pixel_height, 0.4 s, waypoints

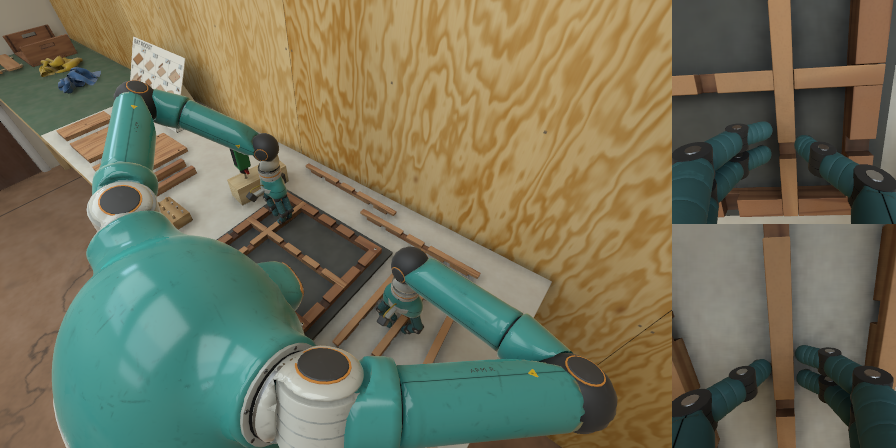R 123 772 390, 0 100 0, -77 0 64, 21, tips 0 -20 145, 12 18 147, -12 18 147. L -196 734 730, 0 100 -3, -68 3 73, 19, tips 0 18 145, 12 -18 146, -12 -18 146. Base. Camera 794, -2 73 68, 100 3 0

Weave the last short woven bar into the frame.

R397323023500500500480t500502500i500497500m500492500 L292202076504535503505t500502500i500499500m500500500 B499500500
